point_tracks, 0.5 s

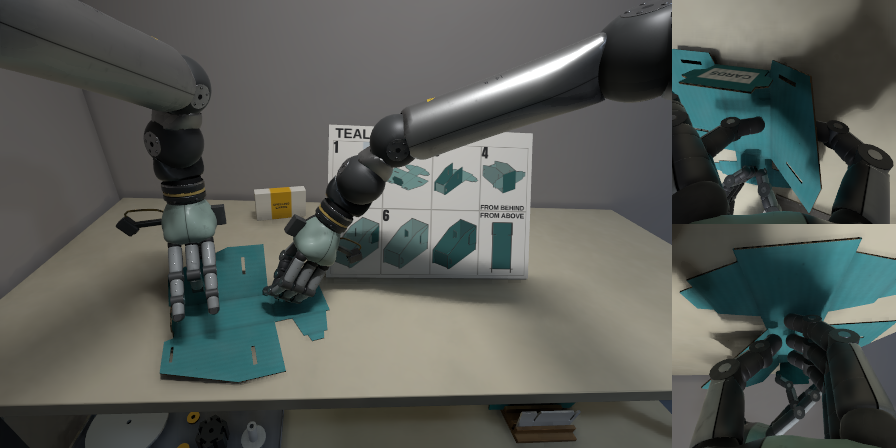R -98 111 538, -59 77 24, 34 50 -79, 3, tips 0 -11 145, 23 9 147, 0 10 147, -23 10 147. L -231 98 527, 0 93 37, -33 -35 88, 36, tips 0 28 129, 23 -102 130, 0 -26 130, -23 -103 129. Base. Camera 409, 6 -86 -52
0: (318.6, 233.9, 0.509)
1: (277.9, 281.8, 0.547)
2: (280.4, 290.7, 0.529)
3: (0.000, -0.011, 0.145)
4: (0.023, 0.009, 0.147)
5: (0.000, 0.010, 0.147)
6: (-0.023, 0.010, 0.147)
10: (188.1, 214.4, 0.483)
11: (201.3, 272.1, 0.552)
12: (199.5, 288.8, 0.503)
13: (0.000, 0.028, 0.129)
14: (0.023, -0.102, 0.130)
15: (0.000, -0.026, 0.130)
16: (-0.023, -0.103, 0.129)
base: (0.000, 0.000, 0.000)

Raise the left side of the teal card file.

0: (319.0, 239.1, 0.514)
1: (278.6, 286.2, 0.552)
2: (281.2, 295.1, 0.534)
4: (0.023, 0.016, 0.150)
5: (0.000, 0.009, 0.147)
6: (-0.023, 0.009, 0.147)
10: (187.4, 214.1, 0.470)
11: (201.1, 273.7, 0.538)
12: (199.3, 290.5, 0.489)
13: (0.000, 0.027, 0.128)
14: (0.023, -0.104, 0.128)
15: (0.000, -0.027, 0.130)
16: (-0.023, -0.102, 0.129)
